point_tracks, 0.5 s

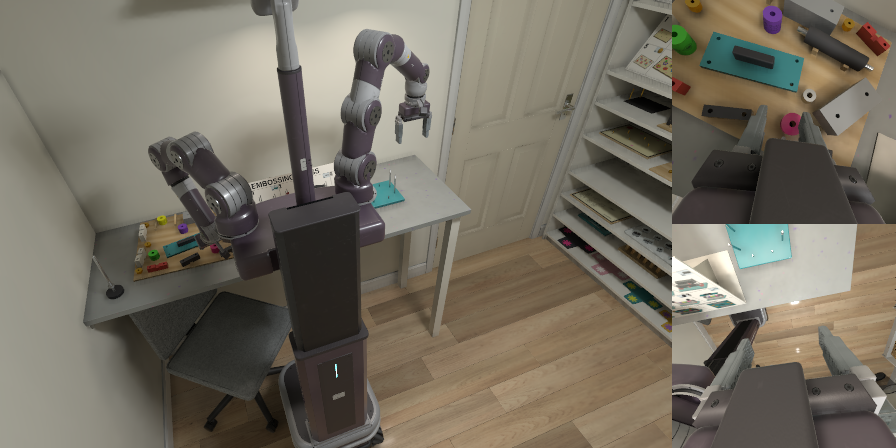R 269 -310 1436, 5 76 65, 94 -26 22, 94. L -485 71 1552, -33 24 91, 82 -41 40, 47. Base. Camera 1094, -5 -76 -65
0: (413.6, 102.8, 1.359)
1: (396.5, 138.5, 1.423)
2: (425.6, 131.8, 1.449)
10: (209.2, 234.9, 1.442)
11: (216.0, 237.8, 1.565)
12: (199.4, 245.3, 1.539)
base: (0.000, 0.000, 0.000)

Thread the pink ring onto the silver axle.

0: (413.8, 102.8, 1.359)
1: (396.7, 138.6, 1.424)
2: (425.7, 131.9, 1.450)
10: (213.9, 231.5, 1.448)
11: (220.7, 235.5, 1.571)
12: (203.5, 243.1, 1.542)
